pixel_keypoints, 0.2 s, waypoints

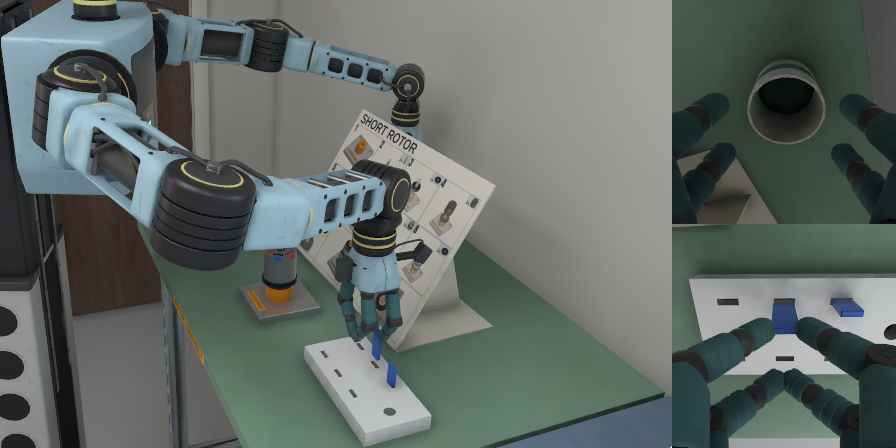R 44 153 1076, -5 90 43, 41 41 -81, 11, tips 19 -13 131, 19 15 131, -19 6 128, -19 -6 127. L 138 -92 1630, -5 91 42, 99 1 11, 66, tips 19 42 131, 19 -41 131, -19 -41 131, -19 41 131. Base. Camera 677, 5 -91 -42

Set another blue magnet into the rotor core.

R536539497527644493534655502t500511495i500480490m500490495r500509495 L567357500580436500544436500t500500500i500500500m500500500r500500500
